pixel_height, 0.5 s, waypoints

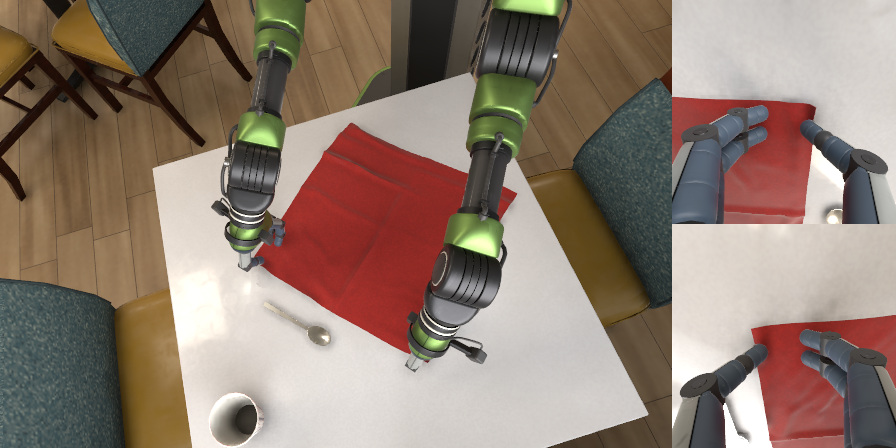R -228 854 312, 1 100 2, 51 -2 86, 32, tips 0 -25 145, 12 24 147, -12 24 147. L 75 854 128, 2 100 3, -57 3 -82, 31, tips 0 25 145, 12 -24 147, -12 -24 146. Camera 879, -9 92 39, 99 10 0

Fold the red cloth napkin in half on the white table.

R267250013500500500500t500500500i500500499m500500499 L426341013499500500501t500500500i500500500m500500500
